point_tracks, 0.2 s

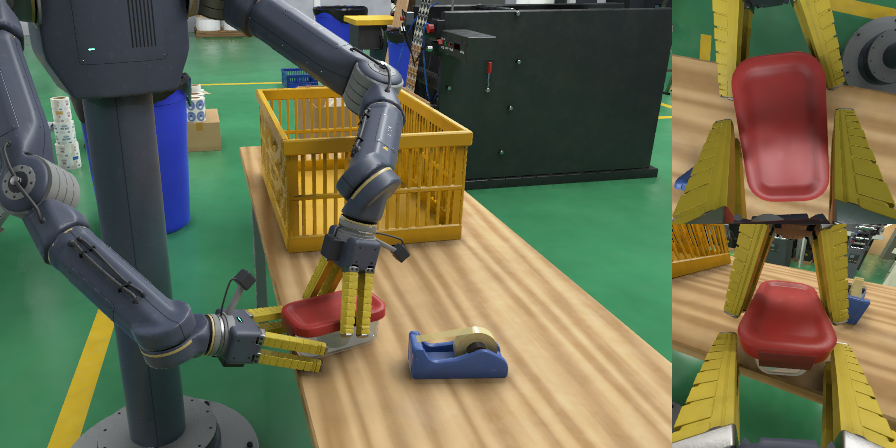R -48 189 1103, 85 11 51, 46 33 -83, 104. L -5 161 1117, -24 95 20, -46 -30 84, 110. Camera 603, 0 -93 -37
0: (239.6, 334.6, 1.042)
1: (291.2, 319.5, 1.155)
2: (322.6, 354.6, 1.052)
10: (349.5, 251.7, 1.092)
11: (315.0, 303.1, 1.171)
12: (350.4, 335.4, 1.062)

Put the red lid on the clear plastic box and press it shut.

0: (239.5, 334.6, 1.042)
1: (291.3, 319.6, 1.154)
2: (322.4, 354.6, 1.052)
10: (351.3, 245.6, 1.090)
11: (316.7, 297.6, 1.169)
12: (352.3, 329.3, 1.060)
